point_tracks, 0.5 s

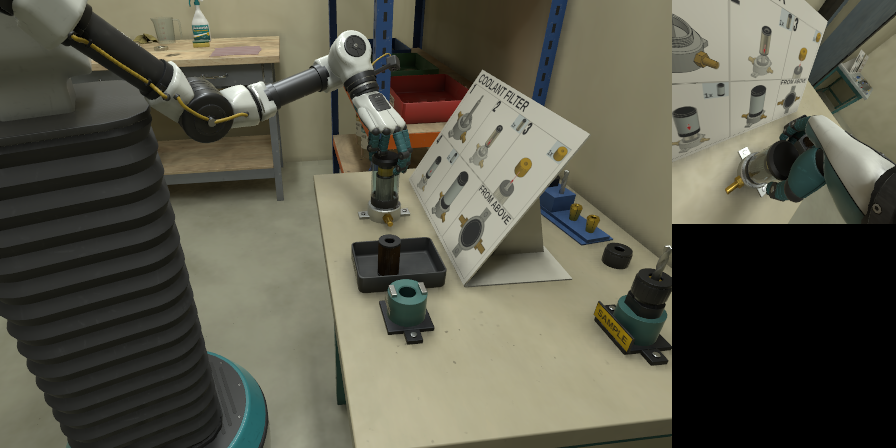R 104 -128 914, 2 86 51, 59 41 -70, 64, tips 13 7 125, 24 86 126, 6 86 126, -10 42 57, -22 41 51. Base. Camera 491, -2 -86 -52
0: (388.3, 101.8, 0.852)
1: (372.4, 154.2, 0.943)
2: (400.1, 166.9, 0.884)
3: (0.013, 0.007, 0.125)
4: (0.024, 0.086, 0.126)
5: (0.006, 0.086, 0.126)
6: (-0.010, 0.042, 0.057)
7: (-0.022, 0.041, 0.051)
base: (0.000, 0.000, 0.000)

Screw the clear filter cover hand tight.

0: (387.6, 101.6, 0.852)
1: (364.7, 162.0, 0.908)
2: (405.9, 158.5, 0.919)
3: (0.015, 0.005, 0.125)
4: (0.024, 0.088, 0.126)
5: (0.006, 0.088, 0.126)
6: (-0.010, 0.040, 0.065)
7: (-0.021, 0.039, 0.057)
